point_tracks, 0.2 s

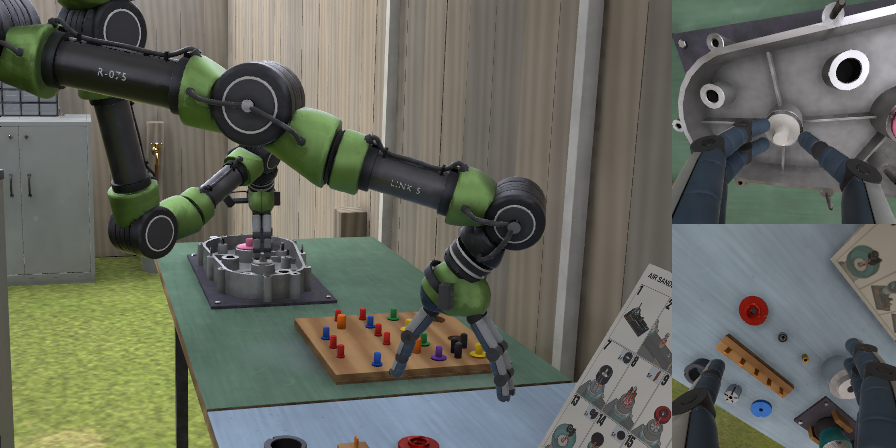R 149 198 1210, -3 98 20, 90 11 -42, 126, tips 0 -75 146, 12 74 147, -12 74 147. L -165 60 2091, 1 99 11, -7 -11 99, 30, tips 0 24 145, 12 -23 147, -12 -23 146. Base. Camera 567, 3 -98 -20
0: (454.7, 286.1, 1.186)
1: (397.4, 365.7, 1.241)
2: (504.7, 386.0, 1.179)
3: (0.000, -0.075, 0.146)
4: (0.012, 0.074, 0.147)
5: (-0.012, 0.074, 0.147)
10: (260.4, 196.2, 2.077)
11: (261.4, 248.0, 2.116)
12: (261.3, 251.2, 2.066)
13: (0.000, 0.024, 0.145)
14: (0.012, -0.023, 0.147)
15: (-0.012, -0.023, 0.146)
base: (0.000, 0.000, 0.000)

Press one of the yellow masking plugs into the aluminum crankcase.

0: (454.6, 286.0, 1.186)
1: (397.3, 365.6, 1.240)
2: (504.5, 386.0, 1.179)
10: (260.9, 188.3, 2.073)
11: (261.9, 240.3, 2.112)
12: (261.8, 243.3, 2.062)
15: (-0.012, -0.023, 0.147)
